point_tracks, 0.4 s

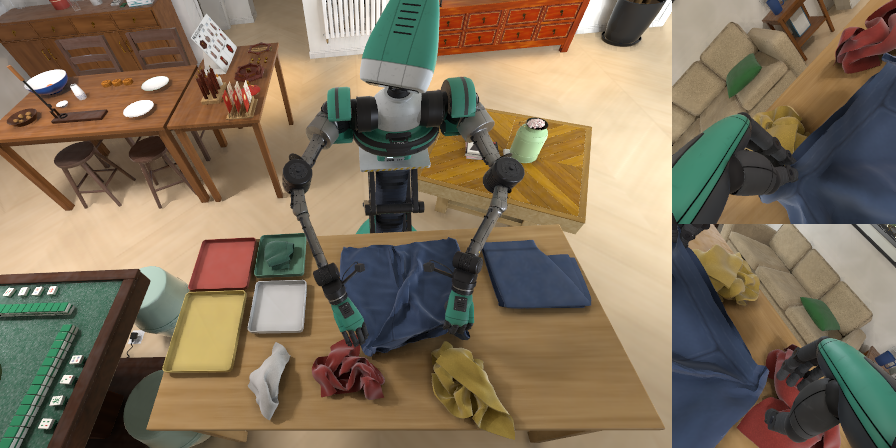R 69 337 1019, 17 71 68, 48 55 -69, 36, tips 15 21 125, 21 72 126, 4 73 125, -13 73 122, -28 75 109. L 344 311 996, 8 65 75, 26 -74 62, 0, tips 17 -41 126, 22 -53 126, 5 -49 126, -13 -47 122, -28 -49 109. Base. Camera 1108, -9 -61 -79
0: (351.6, 310.1, 0.938)
1: (352.3, 323.5, 1.039)
2: (361.7, 337.3, 1.000)
3: (0.015, 0.021, 0.125)
4: (0.021, 0.072, 0.126)
5: (0.004, 0.073, 0.125)
6: (-0.013, 0.073, 0.122)
7: (-0.028, 0.075, 0.109)
10: (454.6, 306.3, 0.906)
11: (447.0, 321.1, 1.003)
12: (446.8, 327.2, 0.990)
13: (0.017, -0.041, 0.126)
14: (0.022, -0.053, 0.126)
15: (0.005, -0.049, 0.126)
16: (-0.013, -0.047, 0.122)
17: (-0.028, -0.049, 0.109)
base: (0.000, 0.000, 0.000)

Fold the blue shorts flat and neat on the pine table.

0: (355.7, 295.4, 0.930)
1: (355.7, 308.8, 1.034)
2: (363.6, 323.3, 0.996)
5: (0.004, 0.072, 0.125)
10: (470.1, 301.2, 0.895)
11: (460.9, 316.5, 0.992)
12: (459.8, 322.3, 0.981)
13: (0.020, -0.080, 0.105)
14: (0.019, -0.030, 0.116)
15: (0.005, -0.036, 0.120)
17: (-0.027, -0.049, 0.109)
